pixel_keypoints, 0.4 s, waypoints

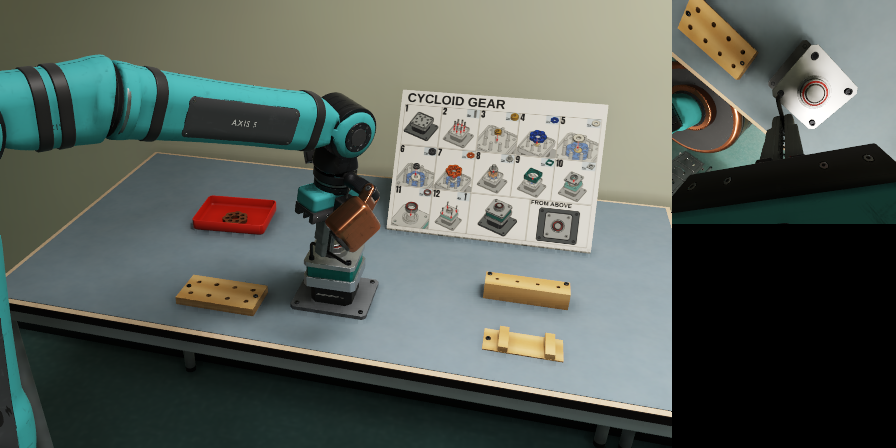R -19 39 1175, -12 85 52, 76 -25 60, 4. Camera 749, -1 -87 -49

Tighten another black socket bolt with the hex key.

R490446494477538500488535494
